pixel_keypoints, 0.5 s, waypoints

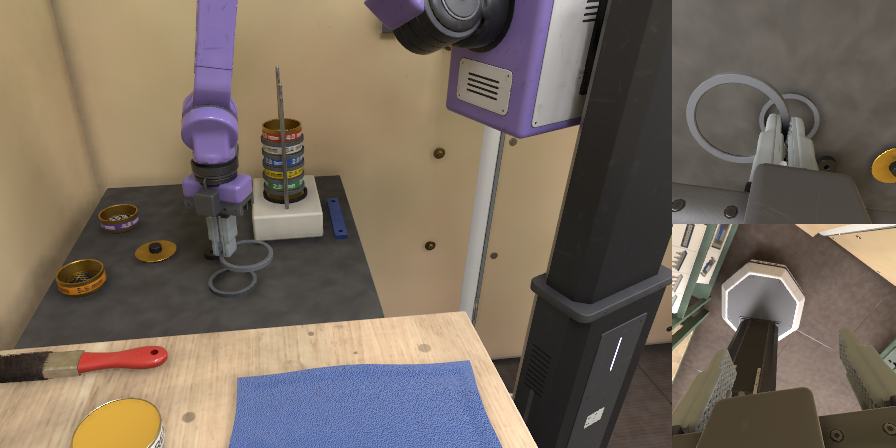R 313 -360 1068, 1 87 49, 66 -37 65, 94. L -181 36 861, 0 87 48, -96 -14 24, 7. Base. Camera 1339, -1 -87 -49

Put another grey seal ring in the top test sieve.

R661141500639240500665227500 L425277570424381562436381566 B500500500
